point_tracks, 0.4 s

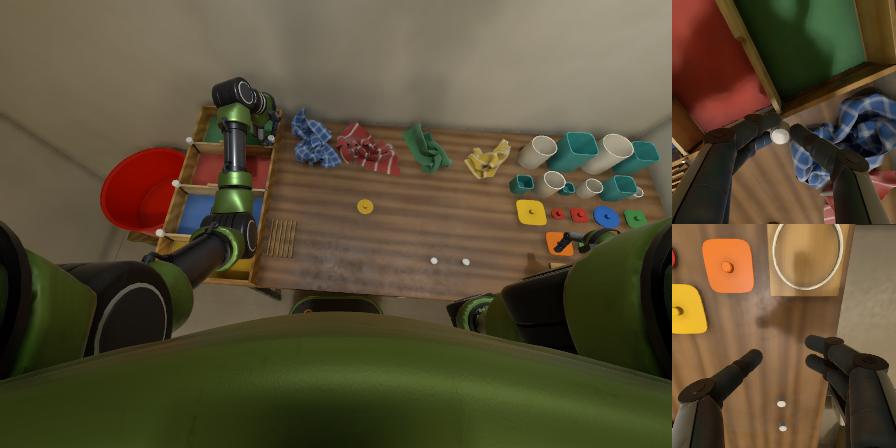R 609 97 723, 0 36 93, 2 93 -36, 45, tips 0 -32 146, 12 30 147, -12 30 147. L -215 -289 887, -3 33 94, 56 -77 29, 12, tips 0 14 145, 12 -12 146, -12 -19 147. Base. Head 0 69. Camera 836, 0 -36 -93
0: (604.6, 247.0, 0.611)
1: (558.9, 247.7, 0.735)
2: (566.6, 271.4, 0.711)
3: (0.000, -0.032, 0.146)
4: (0.012, 0.030, 0.147)
5: (-0.012, 0.030, 0.147)
10: (261.1, 108.0, 0.774)
11: (272.6, 131.5, 0.892)
12: (266.3, 138.2, 0.883)
13: (0.000, 0.014, 0.145)
14: (0.012, -0.012, 0.146)
15: (-0.012, -0.019, 0.147)
base: (0.000, 0.000, 0.000)
head: (0.000, 1.200)

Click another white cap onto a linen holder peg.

0: (604.5, 246.9, 0.611)
1: (558.9, 247.5, 0.735)
2: (566.6, 271.4, 0.712)
10: (261.4, 108.9, 0.778)
11: (271.5, 133.5, 0.894)
12: (267.7, 137.6, 0.888)
13: (0.000, 0.010, 0.144)
14: (0.012, -0.010, 0.146)
15: (-0.012, -0.014, 0.146)
head: (0.000, 1.199)
